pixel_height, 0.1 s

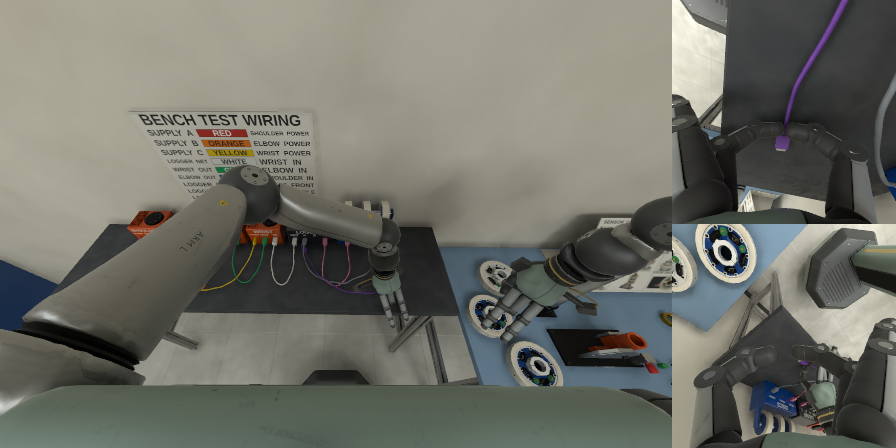R 401 539 204, -17 98 5, -59 -6 -80, 15, tips 0 -17 129, 23 100 132, 0 15 130, -23 103 129. L 157 702 286, 18 98 1, -29 4 96, 1, tips 0 11 128, 23 -102 130, 0 -7 130, -23 -96 135. Base. Head 0 51. Camera 702, 0 78 63, 100 0 0

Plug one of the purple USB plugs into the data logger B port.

R500296163t500500500i500504496m500500500r500500500 L384289007500500500499t500498500i500498498m500504498r500498498 B500500500 E500499
